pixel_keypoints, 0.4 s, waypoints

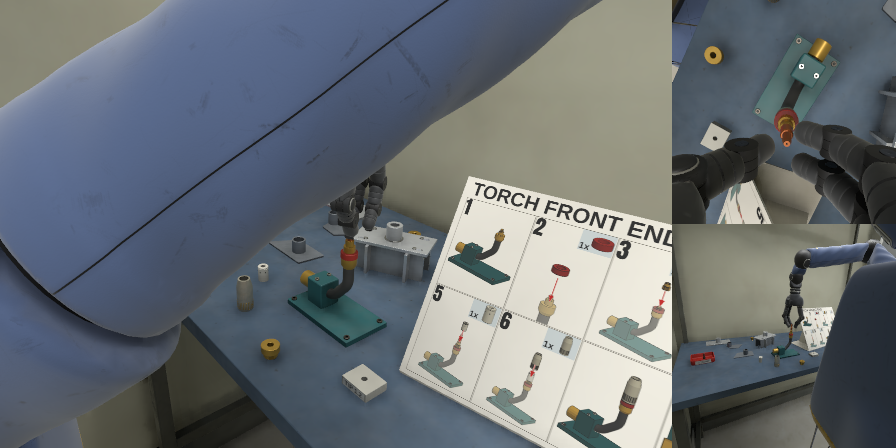R 30 -6 759, -2 92 40, 39 -36 85, 15, tips 0 -20 177, 15 18 178, -15 18 178. Camera 495, 2 -91 -41

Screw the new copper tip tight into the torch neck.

R521381512523503508513488513t500500500i500500500m500500500
